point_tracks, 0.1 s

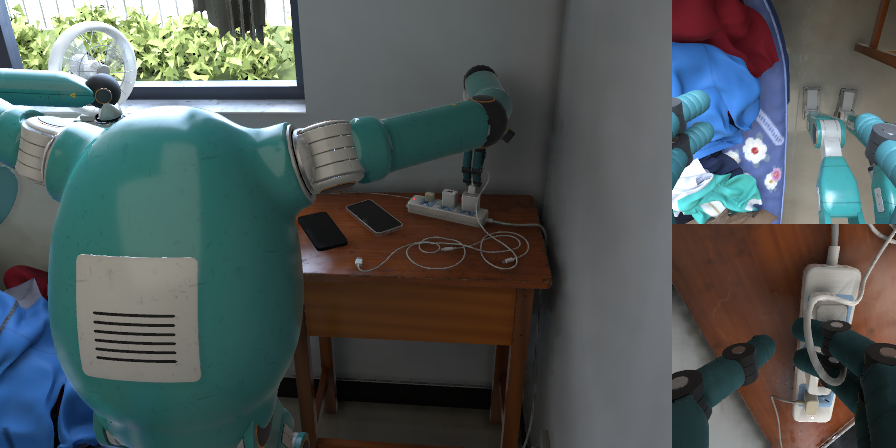R 329 -109 1657, 5 87 50, -41 47 -78, 11, tips 0 -15 145, 12 13 146, -12 14 146. L -469 -71 1565, 5 87 50, 99 2 -13, 95, tips 0 57 146, 12 -56 146, -12 -56 146. Base. Camera 1585, -5 -87 -50
0: (476.8, 129.2, 1.598)
1: (476.0, 173.9, 1.669)
2: (472.6, 179.4, 1.645)
3: (0.000, -0.015, 0.145)
4: (0.012, 0.013, 0.146)
5: (-0.012, 0.014, 0.146)
10: (113.2, 141.3, 1.505)
11: (149.2, 191.4, 1.557)
12: (99.9, 190.8, 1.573)
13: (0.000, 0.057, 0.146)
14: (0.012, -0.056, 0.146)
15: (-0.012, -0.056, 0.146)
base: (0.000, 0.000, 0.000)

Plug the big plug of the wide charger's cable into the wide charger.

0: (475.3, 130.4, 1.597)
1: (474.5, 175.1, 1.669)
2: (471.1, 180.7, 1.645)
4: (0.012, 0.014, 0.147)
5: (-0.012, 0.013, 0.147)
10: (113.2, 141.5, 1.506)
11: (149.3, 191.5, 1.558)
12: (99.9, 190.9, 1.573)
13: (0.000, 0.056, 0.146)
